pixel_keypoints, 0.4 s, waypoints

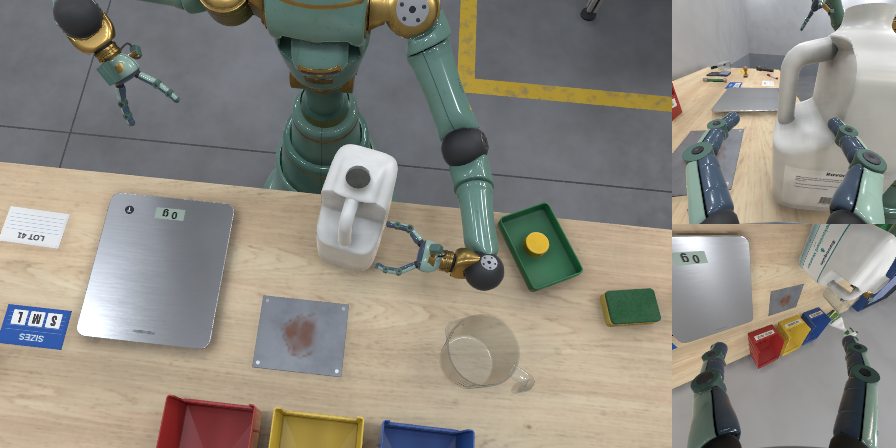R -299 -186 965, 49 73 48, 86 -31 -42, 83, tips 0 -50 96, 0 49 97. L 87 37 1029, -96 -25 9, 27 -90 34, 67, tips 0 39 96, 0 -39 97. Camera 2046, 0 -35 -94

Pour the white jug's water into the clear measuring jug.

R269237509 L616559507554497508543569507t500501500i500500500
